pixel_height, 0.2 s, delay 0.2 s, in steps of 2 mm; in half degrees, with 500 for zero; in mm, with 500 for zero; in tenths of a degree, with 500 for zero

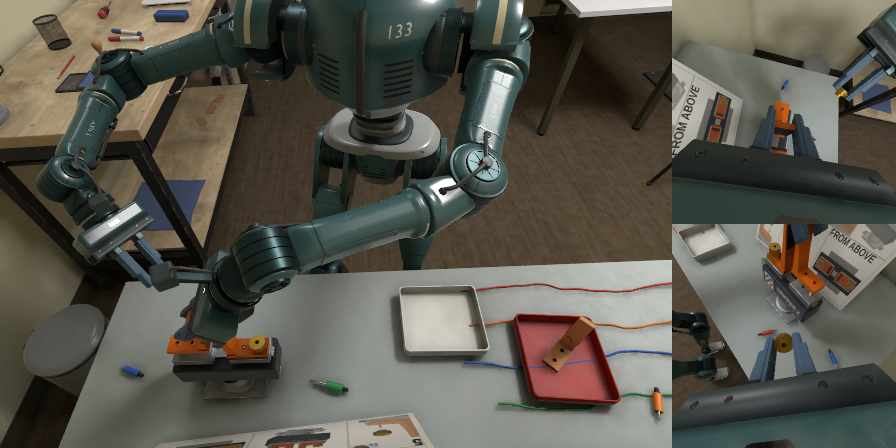R -351 543 368, 55 71 -44, -44 -20 -87, 23. L -247 498 251, -70 72 0, 0 0 100, 23. Base. Camera 1502, -5 76 65, 100 7 0

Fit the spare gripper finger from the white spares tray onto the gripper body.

R154273480500500500477 L187323500500500500477
